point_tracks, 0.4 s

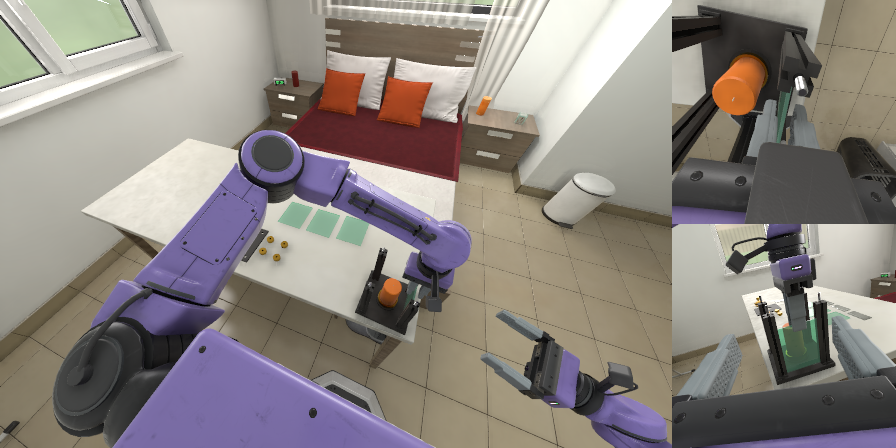R 330 230 464, -77 -51 37, 63 -60 49, 94. L 205 169 584, 0 64 77, 91 32 -27, 17. Base. Camera 693, 0 -63 -77
0: (565.1, 381.8, 0.419)
1: (488.8, 361.3, 0.436)
2: (504.9, 313.9, 0.492)
10: (430.2, 266.0, 0.491)
11: (422.5, 291.9, 0.579)
12: (407.9, 286.1, 0.589)
base: (0.000, 0.000, 0.000)

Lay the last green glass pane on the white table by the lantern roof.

0: (565.1, 381.9, 0.419)
1: (488.8, 361.4, 0.436)
2: (504.9, 313.9, 0.492)
10: (428.8, 269.2, 0.502)
11: (420.8, 293.9, 0.590)
12: (407.6, 288.6, 0.599)
